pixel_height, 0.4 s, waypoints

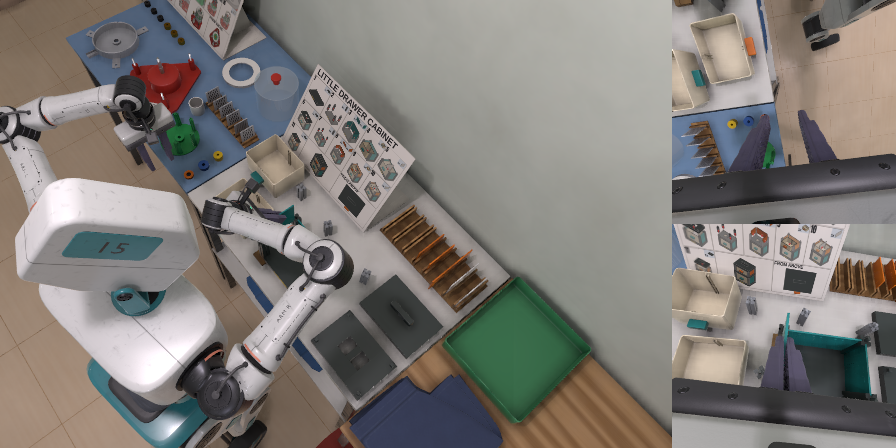R -91 1228 639, 48 79 39, 63 0 -78, 3. L -406 1155 764, 0 100 0, -78 0 -63, 44. Base. Camera 1402, 4 89 45, 100 -5 0

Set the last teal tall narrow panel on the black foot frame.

R279221151500500500497 L159159247500500500500 B500500500
